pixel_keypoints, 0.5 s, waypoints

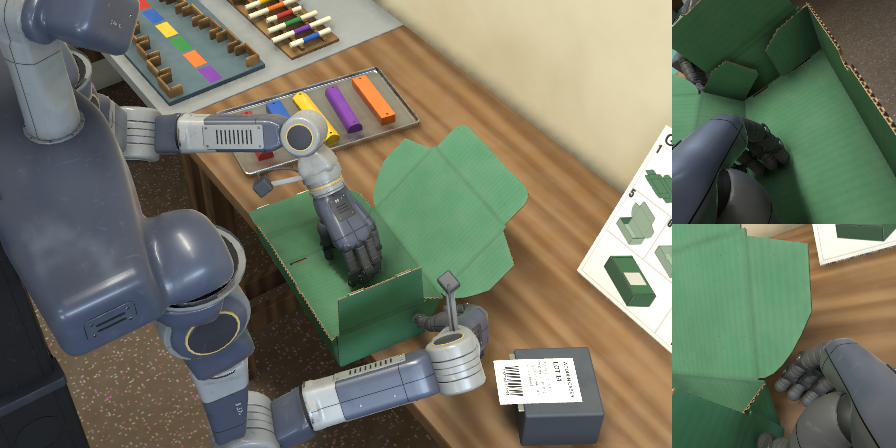R 154 143 1570, -49 -5 87, 87 -15 48, 41, tips 16 19 124, 21 75 126, 4 75 125, -13 75 122, -28 77 109. L 11 71 1690, 4 70 71, -58 -56 59, 58, tips 15 -9 124, 20 -81 125, 4 -83 125, -12 -85 122, -27 -87 109. Base. Camera 1259, -3 -71 -70

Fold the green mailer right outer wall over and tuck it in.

R652638510584638502609623505t504503500i500500500m500500500r500500500l500500500 L502494506492551505517590506t500498500i501498500m500499500r500500500l500501500 B500500500
